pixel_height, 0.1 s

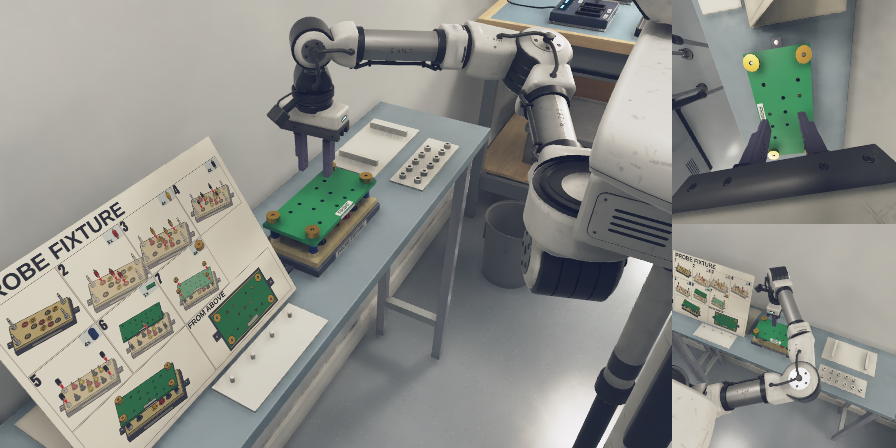R -43 552 878, -1 100 0, -90 0 44, 39. Base. Camera 710, -1 61 79, 100 1 0

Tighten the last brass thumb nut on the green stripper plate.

R340153168500490499540
